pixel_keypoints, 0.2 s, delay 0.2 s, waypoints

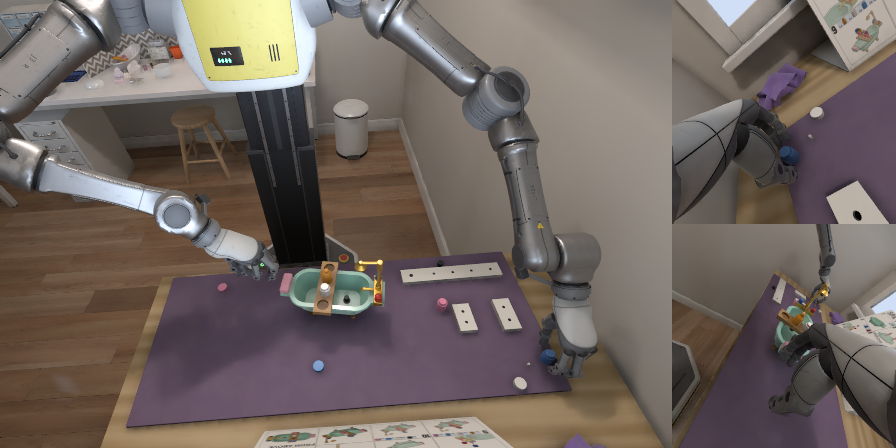R -194 113 822, 5 69 72, 99 7 -14, 57, tips 13 14 134, 26 87 136, 7 87 135, -11 44 71. L 456 277 736, 5 71 71, -6 -70 71, 42, tips 14 -22 134, 26 -80 136, 6 -79 136, -11 -43 71. Base. Camera 780, -5 -69 -72

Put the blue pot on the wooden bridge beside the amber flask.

R406520499402567500434572499t500500500i500500500r500500499 L736650500707678491717707509t502491500i500511500m500511500r500500499 B500500500
